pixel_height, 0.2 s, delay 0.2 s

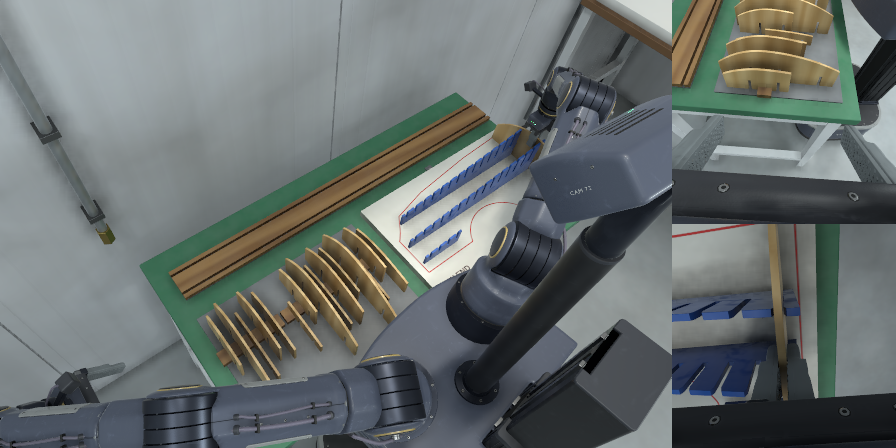R 640 1095 1053, 0 100 0, 79 0 61, 6. L -321 980 270, 61 64 46, 61 0 -79, 110. Base. Camera 1191, 5 83 56, 100 -5 0

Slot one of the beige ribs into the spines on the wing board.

R531142089500500500495 L130394211 B500500500
